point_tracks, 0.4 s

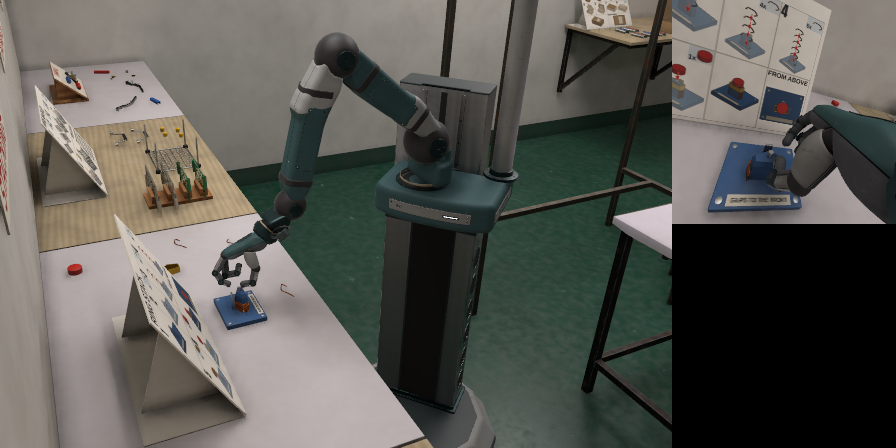R -237 152 1532, -8 99 10, -100 -8 -5, 10, tips 18 29 106, 19 64 108, 7 44 66. Base. Camera 916, 2 -88 -47
0: (237.7, 237.1, 1.520)
1: (240.6, 288.1, 1.532)
2: (227.7, 287.1, 1.531)
3: (0.018, 0.029, 0.106)
4: (0.019, 0.064, 0.108)
5: (0.007, 0.044, 0.066)
base: (0.000, 0.000, 0.000)

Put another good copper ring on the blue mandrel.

0: (237.7, 237.1, 1.520)
1: (242.5, 288.2, 1.533)
2: (225.7, 287.0, 1.531)
3: (0.017, 0.023, 0.107)
4: (0.018, 0.071, 0.107)
5: (0.006, 0.044, 0.073)
